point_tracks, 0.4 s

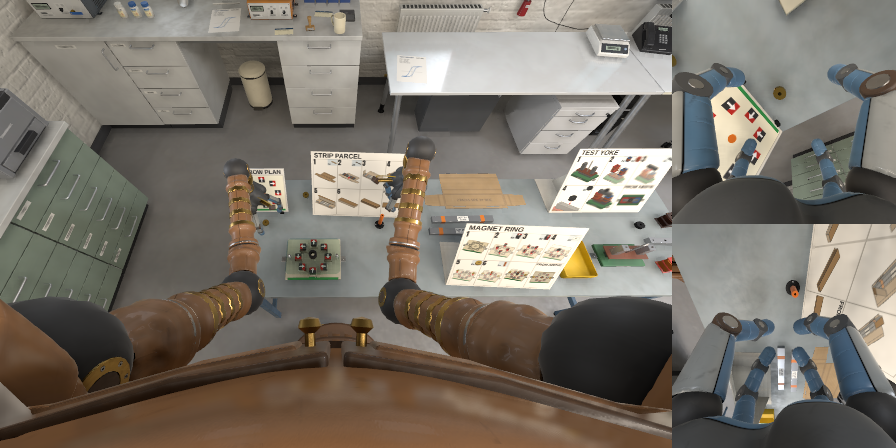R 237 -79 1013, 0 45 89, 71 -63 32, 46, tips 0 -32 179, 32 0 179, 0 33 179, -32 0 179. L -322 -45 1129, 0 45 89, 23 87 -44, 152, tips 0 89 179, 82 0 179, 0 -83 179, -84 0 179. Base. Head 0 63. Camera 1106, 0 -45 -89
0: (405.7, 183.4, 0.906)
1: (392.5, 207.3, 1.003)
2: (403.5, 196.8, 1.024)
3: (0.000, -0.032, 0.179)
4: (0.032, 0.000, 0.179)
5: (0.000, 0.033, 0.179)
6: (-0.032, 0.000, 0.179)
10: (250.0, 196.9, 1.022)
11: (260.4, 230.4, 1.092)
12: (256.0, 195.3, 1.167)
13: (0.000, 0.089, 0.179)
14: (0.082, 0.000, 0.179)
15: (0.000, -0.083, 0.179)
16: (-0.084, 0.000, 0.179)
base: (0.000, 0.000, 0.000)
head: (-0.001, 1.100)

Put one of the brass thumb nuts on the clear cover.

5: (0.000, 0.032, 0.178)
10: (252.0, 198.6, 1.045)
11: (264.8, 227.3, 1.122)
12: (255.1, 200.5, 1.181)
13: (0.000, 0.075, 0.179)
14: (0.063, 0.000, 0.179)
15: (0.000, -0.066, 0.179)
16: (-0.066, 0.000, 0.179)
base: (0.000, 0.000, -0.001)
